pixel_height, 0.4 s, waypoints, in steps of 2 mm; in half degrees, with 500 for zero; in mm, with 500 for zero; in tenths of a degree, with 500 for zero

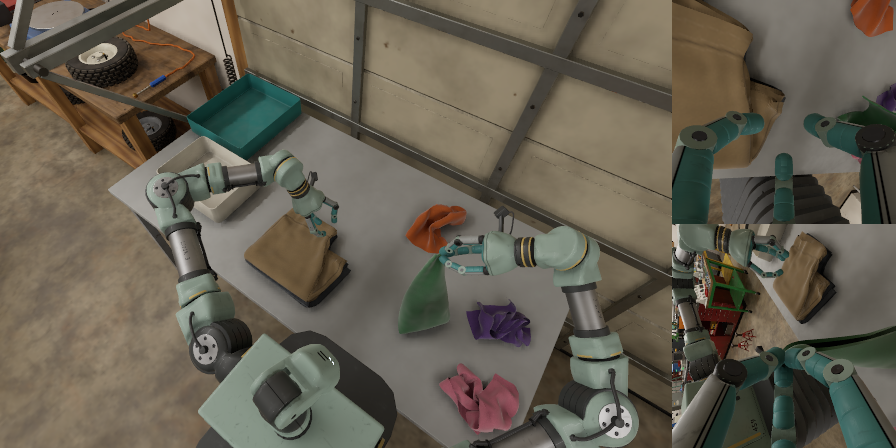R 248 746 422, -76 57 30, 46 81 -37, 1, tips 0 -7 148, 6 5 147, -9 5 150. L -38 934 630, 41 91 -12, 87 -35 34, 42, tips 0 29 146, 25 -15 147, -25 -15 147. Base. Camera 1959, 0 83 56, 100 0 0

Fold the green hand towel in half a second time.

R422255583498502495499t500512494i489492493m518490489 L324223512500500500501t500501500i500500500m500500500 B500500500
